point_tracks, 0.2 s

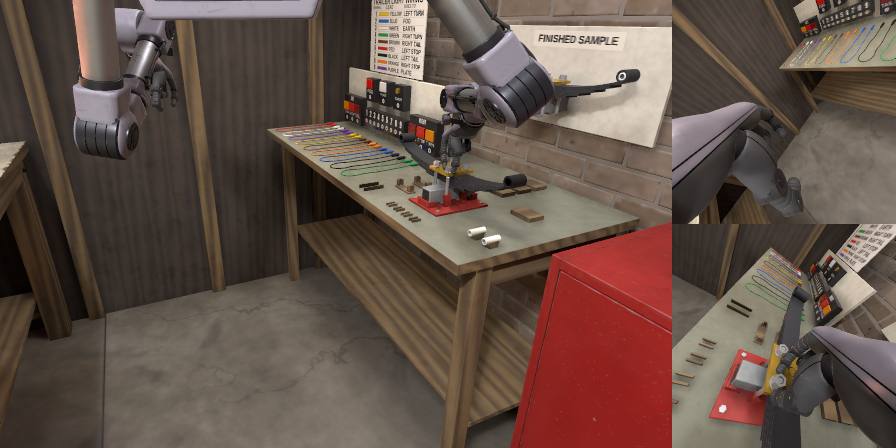R 313 -157 1233, 0 91 40, -16 -40 90, 11, tips 14 28 124, 22 65 125, 5 44 65, -12 41 58, -27 39 53. L -448 -307 1187, 1 91 42, 0 42 -91, 38, tips 15 -10 115, 24 -82 117, 5 -43 74, -11 -40 66, -27 -38 59. Base. Camera 1353, -1 -91 -41
0: (454.0, 121.5, 1.185)
1: (451.6, 167.3, 1.219)
2: (447.1, 164.1, 1.247)
3: (0.014, 0.028, 0.124)
4: (0.022, 0.065, 0.125)
5: (0.005, 0.044, 0.065)
6: (-0.012, 0.041, 0.058)
7: (-0.027, 0.039, 0.053)
10: (156.9, 57.8, 1.137)
11: (160.8, 108.2, 1.161)
12: (168.3, 104.3, 1.213)
13: (0.015, -0.010, 0.115)
14: (0.024, -0.082, 0.117)
15: (0.005, -0.043, 0.074)
16: (-0.011, -0.040, 0.066)
17: (-0.027, -0.038, 0.059)
base: (0.000, 0.000, 0.000)

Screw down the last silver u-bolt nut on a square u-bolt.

0: (453.9, 120.9, 1.187)
1: (453.3, 166.4, 1.223)
2: (444.5, 163.7, 1.247)
5: (0.005, 0.044, 0.069)
6: (-0.012, 0.041, 0.062)
7: (-0.028, 0.038, 0.056)
10: (156.9, 57.7, 1.137)
11: (160.7, 108.1, 1.161)
12: (168.2, 104.2, 1.213)
13: (0.016, -0.010, 0.115)
